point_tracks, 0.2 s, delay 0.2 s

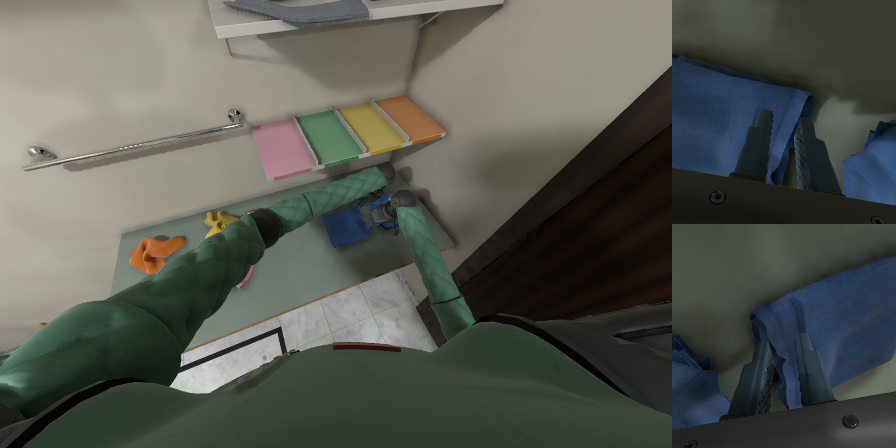R 148 5 954, -42 40 82, -85 13 -50, 20. L 104 -88 1016, -38 48 79, 86 -12 49, 20. Base. Head -9 54. Camera 1602, 0 -57 -82
0: (387.0, 212.0, 0.856)
1: (373.4, 223.7, 0.964)
2: (366.1, 224.9, 0.944)
10: (371.3, 187.6, 0.922)
11: (361.4, 203.4, 1.026)
12: (354.2, 204.0, 1.007)
base: (0.000, 0.000, 0.000)
head: (-0.151, 0.949)

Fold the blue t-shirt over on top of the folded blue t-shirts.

0: (385.6, 215.2, 0.817)
1: (374.4, 224.3, 0.932)
2: (366.3, 226.3, 0.916)
10: (362.0, 190.5, 0.879)
11: (355.3, 203.4, 0.992)
12: (347.8, 206.0, 0.976)
head: (-0.152, 0.947)
